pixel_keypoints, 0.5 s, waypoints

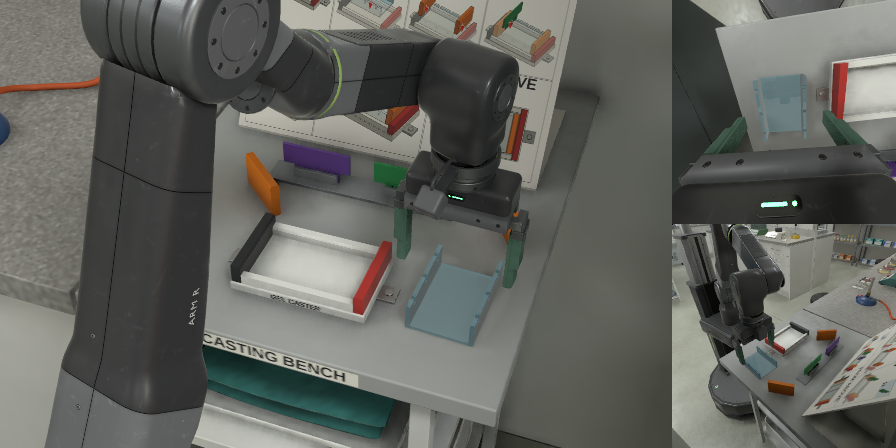R 131 39 1099, 1 76 65, -92 -25 31, 110. Camera 815, -1 -76 -65

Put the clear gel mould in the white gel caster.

R624450516669597516568556512
